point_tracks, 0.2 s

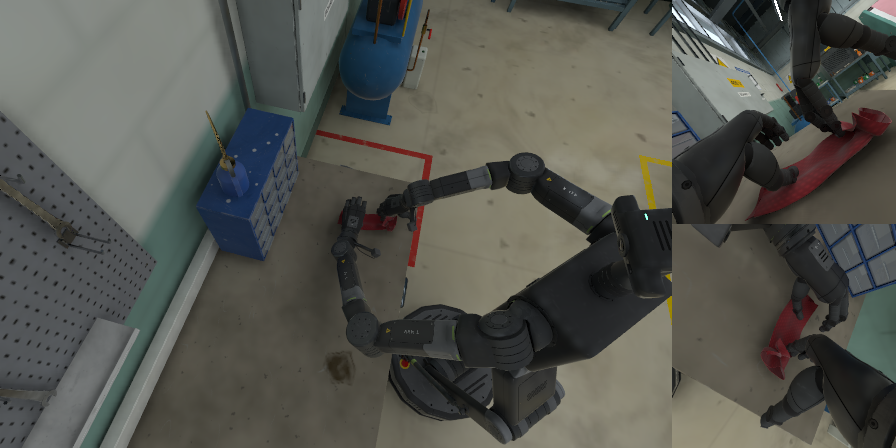R 225 -21 1300, 33 33 88, -93 -5 37, 96, tips 15 -12 123, 21 105 124, 4 107 125, -13 107 122, -28 104 103. L 89 -47 1322, 14 -26 96, -20 94 28, 42, tips 15 -18 124, 21 -75 126, 4 -75 125, -12 -76 122, -28 -78 109. Camera 1169, 4 -48 -88
0: (390.2, 204.9, 1.194)
1: (412.8, 218.1, 1.278)
2: (381.2, 216.6, 1.321)
3: (0.015, -0.012, 0.123)
4: (0.021, 0.105, 0.124)
5: (0.004, 0.107, 0.125)
6: (-0.013, 0.107, 0.122)
7: (-0.028, 0.104, 0.103)
10: (356.4, 218.1, 1.207)
11: (357.4, 218.1, 1.331)
12: (361.0, 202.2, 1.313)
13: (0.015, -0.018, 0.124)
14: (0.021, -0.075, 0.126)
15: (0.004, -0.075, 0.125)
16: (-0.012, -0.076, 0.122)
17: (-0.028, -0.078, 0.109)

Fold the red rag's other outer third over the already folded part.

0: (387.3, 207.2, 1.188)
1: (410.1, 220.6, 1.272)
2: (378.4, 219.6, 1.315)
6: (-0.012, 0.107, 0.122)
10: (356.3, 219.1, 1.211)
11: (356.8, 220.8, 1.336)
12: (361.1, 201.8, 1.316)
13: (0.014, -0.006, 0.125)
16: (-0.013, -0.076, 0.122)
